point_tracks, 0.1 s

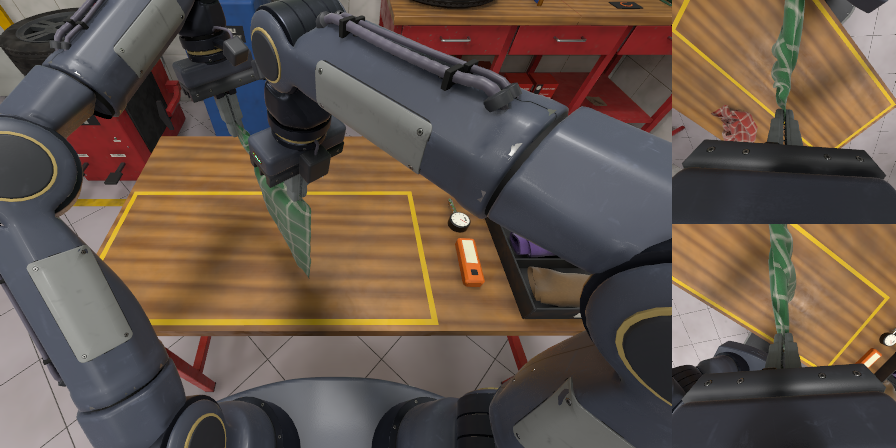R -58 -51 468, -13 48 87, 79 -48 38, 3. L -179 -172 560, 7 67 74, -79 49 -38, 2. Base. Head 0 52. Camera 617, 0 -61 -79
0: (298.1, 129.8, 0.364)
1: (289.5, 192.4, 0.464)
2: (302.1, 185.8, 0.472)
10: (210.5, 54.8, 0.471)
11: (229.1, 128.9, 0.555)
12: (240.2, 124.3, 0.564)
base: (0.000, 0.000, 0.000)
head: (0.001, 0.909)

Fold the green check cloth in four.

0: (315.7, 136.7, 0.395)
1: (303.8, 196.6, 0.492)
2: (316.5, 190.4, 0.502)
10: (231.7, 66.5, 0.501)
11: (246.6, 135.1, 0.585)
12: (256.2, 131.1, 0.593)
